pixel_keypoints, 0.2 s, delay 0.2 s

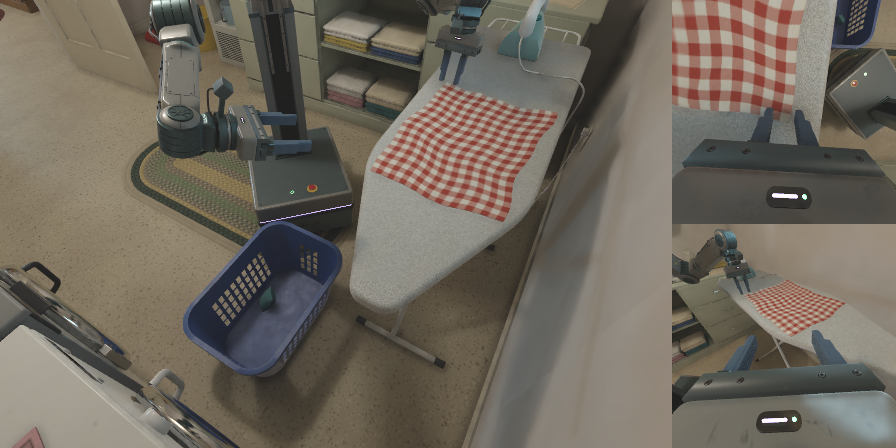R -75 -176 716, 90 -11 43, 37 71 -60, 79. L 315 -405 1032, -8 74 66, -83 -42 38, 30. Camera 1469, -4 -62 -78

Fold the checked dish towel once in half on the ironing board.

R398362500 L624215505602280505619288505
